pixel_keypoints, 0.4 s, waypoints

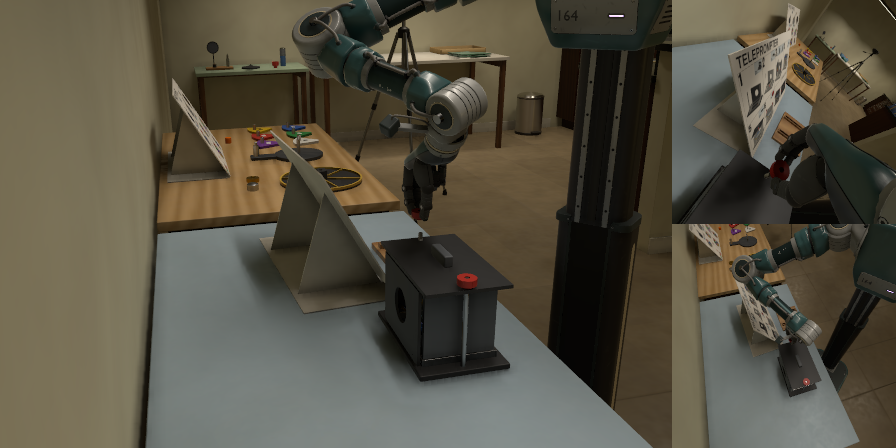R 146 -26 1172, 2 94 33, -24 -32 92, 21, tips 15 27 124, 24 63 125, 6 64 125, -10 43 56, -22 42 51. Base. Camera 575, -2 -94 -33

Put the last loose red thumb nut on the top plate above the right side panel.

R584380501585484507580476495t501518495i498492498m500492497r500499500l501499501
